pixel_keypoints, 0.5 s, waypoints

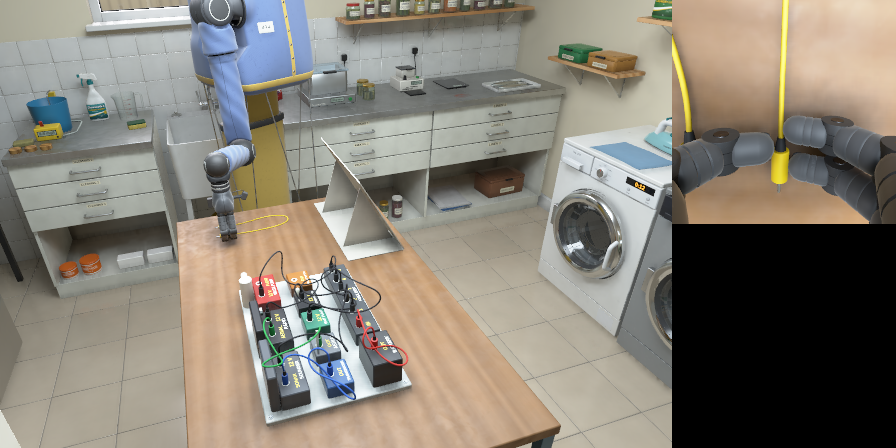R -373 43 1705, 4 88 47, 30 43 -85, 8, tips 0 -19 158, 15 9 160, -15 14 160. Base. Camera 871, -3 -87 -50

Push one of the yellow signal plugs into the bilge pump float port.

R387471500392515498393519503t500515493i500491493m500487494 B500500500
